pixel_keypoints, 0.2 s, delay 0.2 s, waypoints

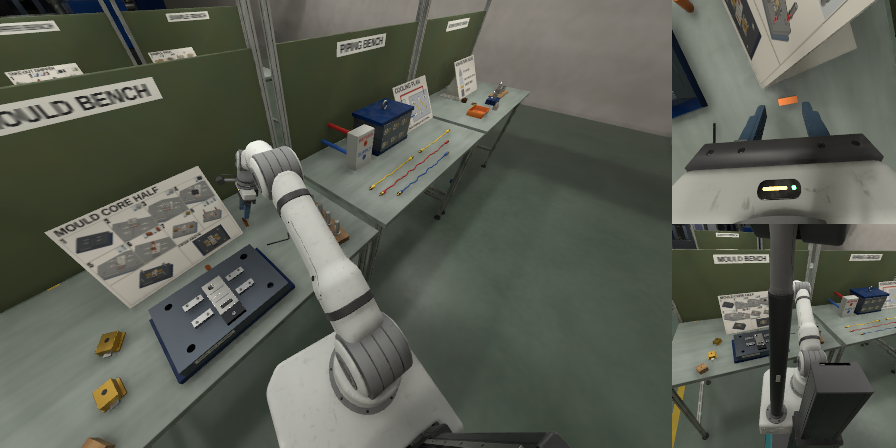R -377 -52 920, -29 76 58, -53 -63 57, 51. Base. Head -29 47. Camera 714, 0 -68 -73

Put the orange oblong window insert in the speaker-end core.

R411444524412488518405474514 B500500499 E500500
